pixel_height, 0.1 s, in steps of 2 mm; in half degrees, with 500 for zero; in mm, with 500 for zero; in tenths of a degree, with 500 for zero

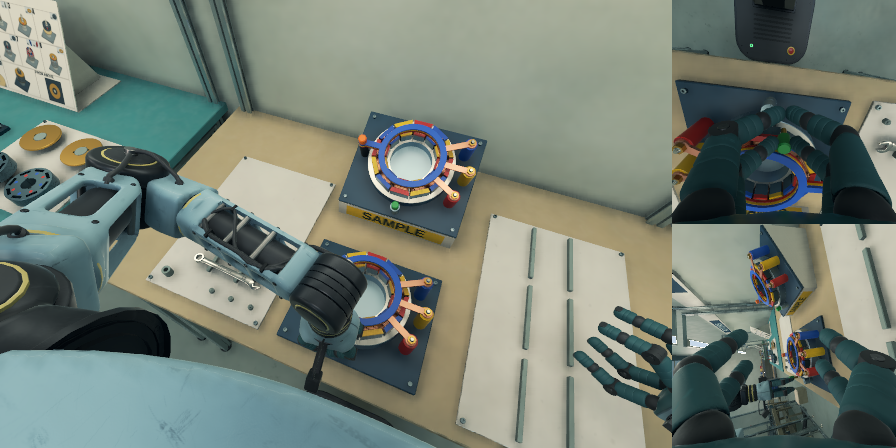R 383 465 111, -54 26 80, 15 97 -22, 69, tips 19 -43 131, 19 43 131, -19 42 131, -19 -42 131. L -10 554 132, -1 100 1, -96 -1 27, 0, tips 19 9 129, 19 -6 128, -19 -13 130, -19 14 130. Base. Camera 1530, 0 83 55, 100 0 0

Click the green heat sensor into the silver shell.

R603338532500500500501t500500500r500500500 L337350485500500499500t500500500i500500500m500507497r500492497 B500500500
